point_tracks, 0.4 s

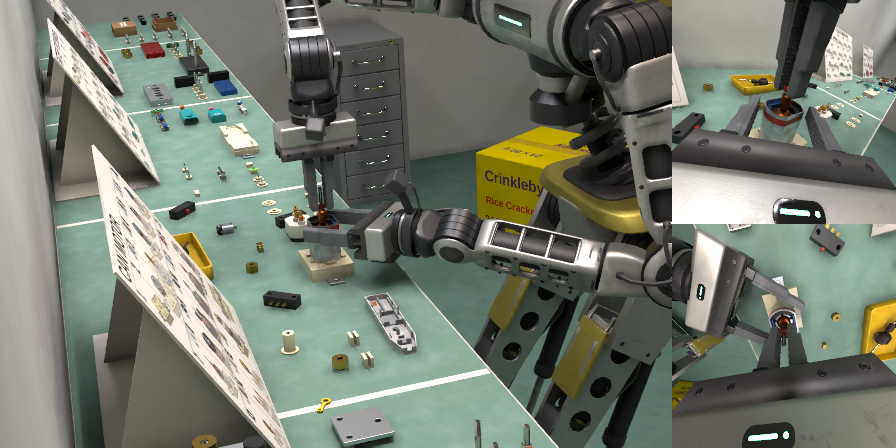R -22 -34 1531, 7 93 37, -96 17 -23, 11. L -18 2 1546, -89 -7 45, 44 -37 82, 64. Base. Camera 642, -8 -93 -37
0: (313.1, 119.7, 1.486)
1: (330.2, 197.9, 1.534)
2: (309.4, 201.4, 1.527)
10: (398.1, 230.5, 1.493)
11: (335.4, 213.9, 1.581)
12: (309.3, 235.3, 1.512)
base: (0.000, 0.000, 0.000)

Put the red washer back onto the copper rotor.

0: (312.3, 121.8, 1.489)
1: (325.9, 200.4, 1.536)
2: (312.3, 202.7, 1.531)
10: (398.1, 230.5, 1.493)
11: (335.4, 213.9, 1.581)
12: (309.3, 235.2, 1.512)
